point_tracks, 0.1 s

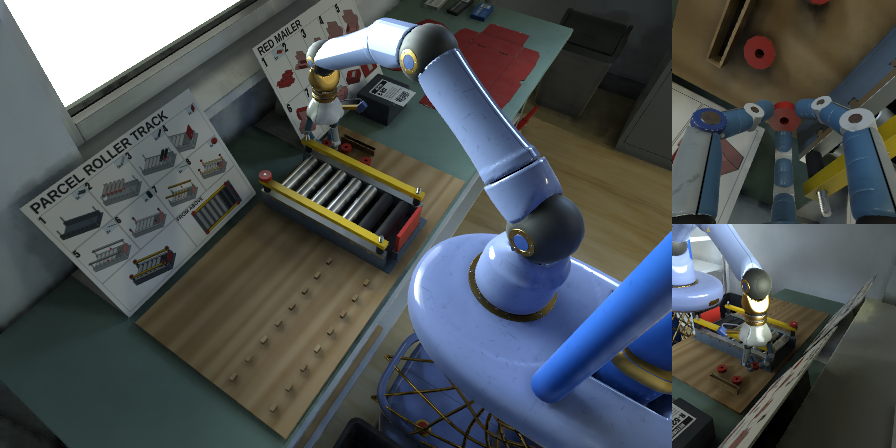R -25 -215 1224, 1 61 79, -50 69 -52, 23, tips 0 -19 146, 18 10 146, -17 9 146. Base. Camera 900, 0 -61 -79
0: (324.2, 104.8, 1.129)
1: (329.7, 136.8, 1.236)
2: (321.5, 146.5, 1.213)
3: (0.000, -0.019, 0.146)
4: (0.018, 0.010, 0.146)
5: (-0.017, 0.009, 0.146)
base: (0.000, 0.000, 0.000)

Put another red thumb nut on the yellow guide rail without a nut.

0: (324.0, 102.9, 1.125)
1: (328.2, 136.9, 1.228)
2: (322.8, 143.2, 1.213)
3: (0.000, -0.006, 0.140)
4: (0.001, 0.001, 0.137)
5: (0.000, -0.001, 0.137)
